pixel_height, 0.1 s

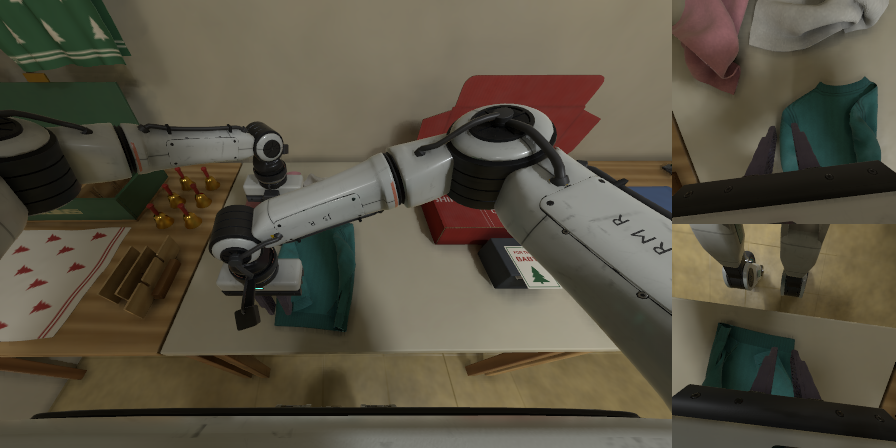R -121 487 174, 1 100 0, -100 1 0, 24. L -143 489 401, 0 100 0, 100 0 -1, 28. Base. Head 0 50. Camera 548, 0 77 64, 100 0 0

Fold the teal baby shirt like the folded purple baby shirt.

R279311039500500501500 L286229042500500500500 B500500500 E500500
